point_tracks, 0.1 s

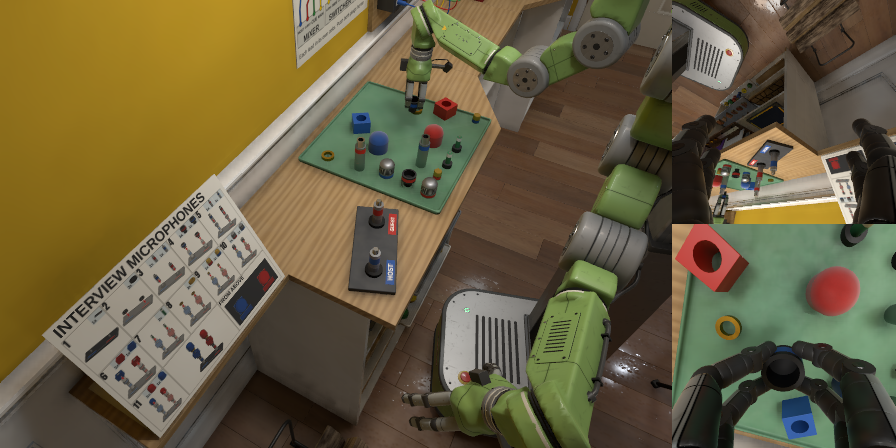R 231 -364 1428, -1 65 76, -12 75 -65, 13, tips 19 -14 145, 18 16 145, -18 14 145, -18 -17 146. L 190 275 773, -18 21 96, -94 26 -23, 126, tips 18 74 147, 18 -74 147, -18 -74 147, -18 74 147. Base. Camera 946, 0 -65 -76
0: (418.4, 64.4, 1.337)
1: (412.7, 97.5, 1.439)
2: (412.5, 104.1, 1.418)
3: (0.019, -0.014, 0.145)
4: (0.018, 0.016, 0.145)
5: (-0.018, 0.014, 0.145)
6: (-0.018, -0.017, 0.146)
10: (489.0, 405.1, 0.658)
11: (411.9, 409.3, 0.756)
12: (491.7, 378.3, 0.790)
13: (0.018, 0.074, 0.147)
14: (0.018, -0.074, 0.147)
15: (-0.018, -0.074, 0.147)
16: (-0.018, 0.074, 0.147)
base: (0.000, 0.000, 0.000)

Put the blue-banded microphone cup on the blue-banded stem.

0: (417.6, 60.4, 1.299)
1: (412.0, 96.2, 1.396)
2: (411.9, 100.2, 1.383)
3: (0.018, 0.003, 0.137)
4: (0.018, -0.013, 0.131)
5: (-0.018, -0.011, 0.132)
6: (-0.018, 0.013, 0.130)
